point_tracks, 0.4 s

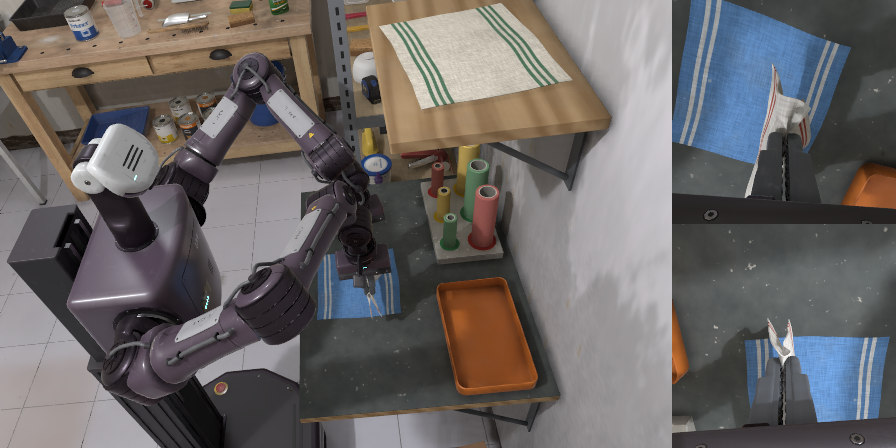R 74 144 1185, 18 67 72, -98 17 9, 2. L 68 41 1281, 18 67 72, 95 -30 5, 3. Base. Camera 1114, -12 -68 -72
0: (360.5, 253.7, 1.098)
1: (373.2, 286.7, 1.184)
2: (363.3, 288.2, 1.186)
10: (355.5, 205.5, 1.195)
11: (367.4, 238.5, 1.282)
12: (358.6, 241.3, 1.281)
base: (0.000, 0.000, 0.000)

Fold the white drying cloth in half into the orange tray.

0: (380.9, 267.6, 1.065)
1: (398.0, 299.4, 1.148)
2: (389.0, 301.4, 1.151)
10: (373.4, 217.9, 1.160)
11: (389.4, 250.0, 1.244)
12: (381.3, 252.6, 1.246)
